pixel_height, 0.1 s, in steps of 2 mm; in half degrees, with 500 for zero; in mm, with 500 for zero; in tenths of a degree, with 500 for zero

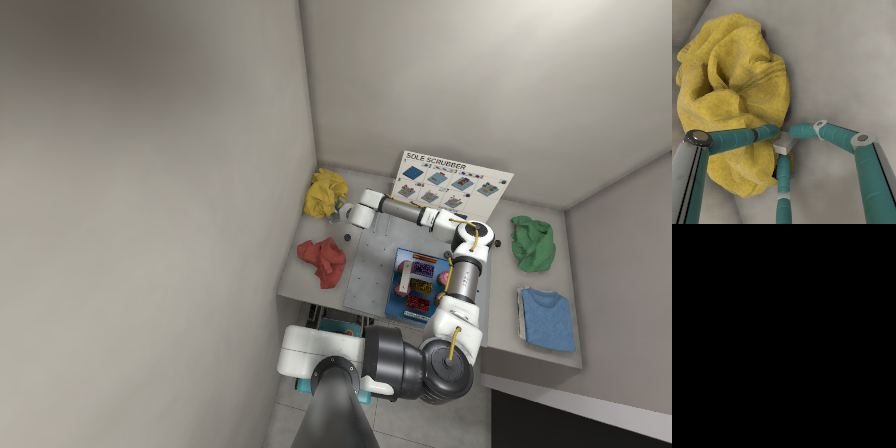R 1 1099 550, -31 81 50, 16 56 -81, 22, tips 0 -13 200, 11 7 200, -23 13 200. Base. Camera 1901, 0 92 40, 100 0 0

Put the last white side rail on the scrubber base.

R336210401502495496501i500500500m500500500 B500500500
